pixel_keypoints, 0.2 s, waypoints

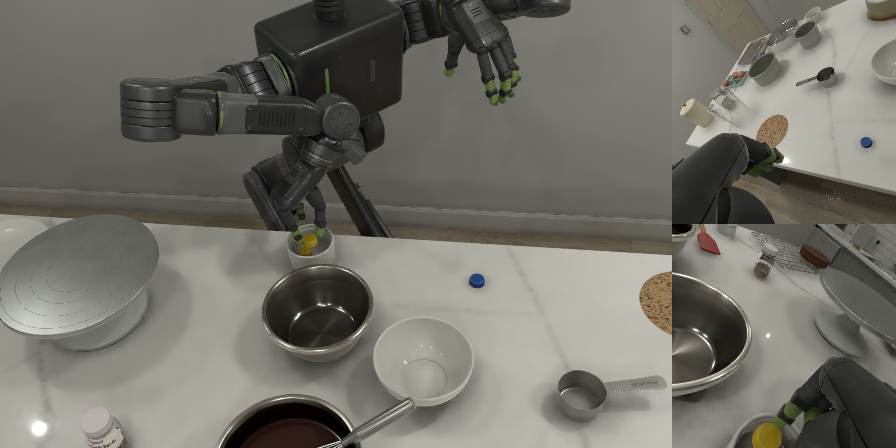R -59 21 1180, 14 83 55, -88 36 -32, 14, tips 19 20 125, 16 58 127, 5 40 64, -10 38 59, -22 38 54. L 230 -237 1105, 11 72 68, -55 -53 65, 96, tips 15 12 123, 21 -106 124, 4 -106 125, -13 -107 122, -28 -104 102. Camera 884, -11 -73 -68

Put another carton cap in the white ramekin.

R455433502472515500462521504t500504500i500498500m500500501r500500500l500499500 L637190500612271500658310500
